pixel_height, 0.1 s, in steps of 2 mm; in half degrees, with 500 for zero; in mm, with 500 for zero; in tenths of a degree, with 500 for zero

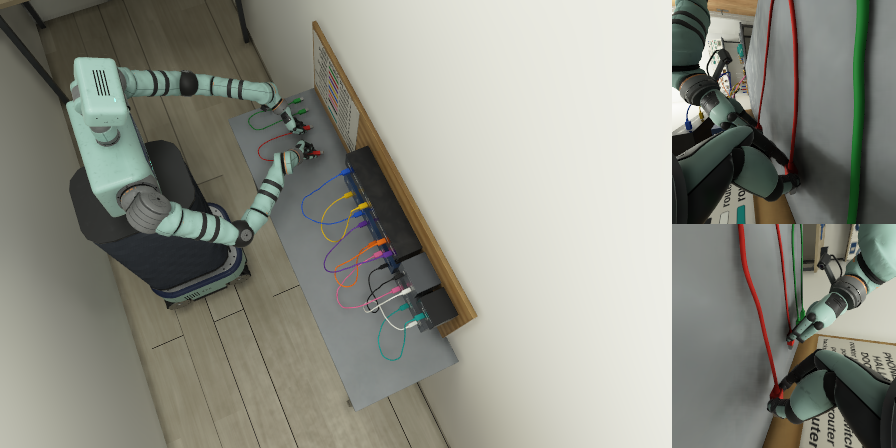R -48 1694 916, 70 71 10, -14 0 99, 3, tips 12 29 104, 13 51 105, 6 38 52. L -90 1714 1036, 69 70 17, -24 0 97, 2, tips 13 -30 104, 13 -51 105, 6 -37 57. Base. Camera 2576, 2 94 35, 100 -2 0

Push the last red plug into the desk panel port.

R312149458500500500497t501512496i502488496m500500500 L301124444500500500498t502480491i504523490m500500499
